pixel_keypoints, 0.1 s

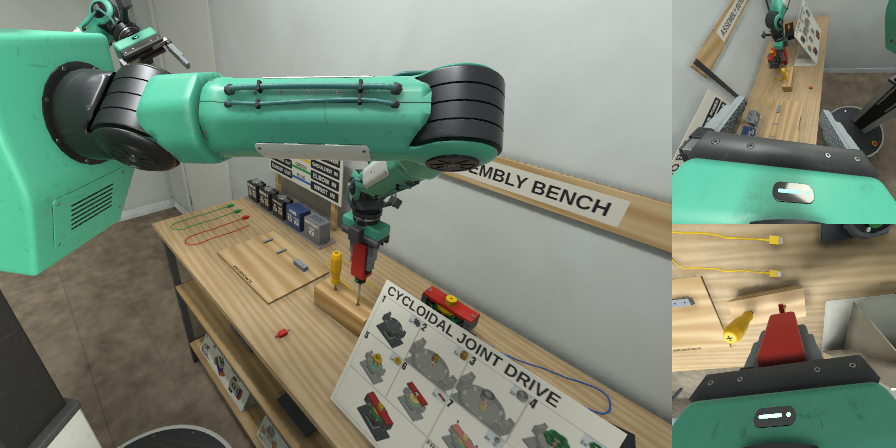R 66 93 855, -4 86 50, 72 37 -58, 42. L -441 -391 884, 71 70 -2, -64 64 -42, 110. Base. Camera 721, 4 -87 -50

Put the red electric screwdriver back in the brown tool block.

R528504513517557509532571516 L299227500309292500351258500 B500500500
